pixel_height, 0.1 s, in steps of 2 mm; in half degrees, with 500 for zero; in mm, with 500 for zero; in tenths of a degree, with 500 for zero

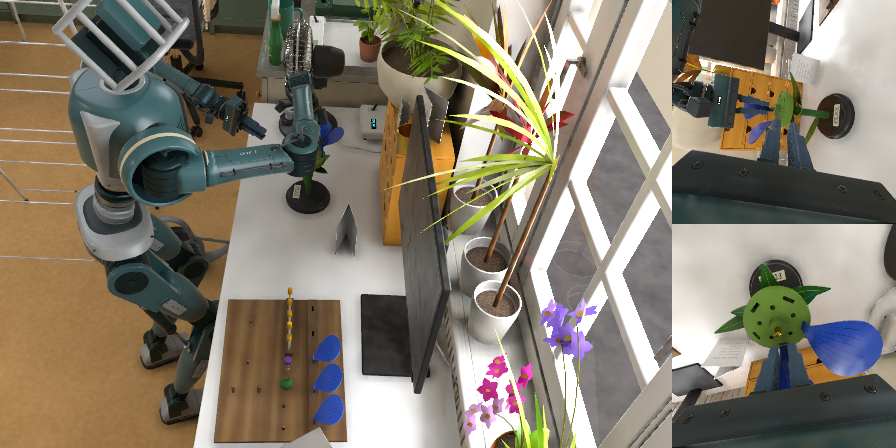R 13 1159 1460, 26 97 -2, 8 0 100, 13. L -158 1165 1512, 84 24 -48, -21 97 12, 11. Base. Camera 2111, 4 71 70, 100 -6 0

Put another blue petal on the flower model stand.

R317145474500500500495 L260132473 B500500500
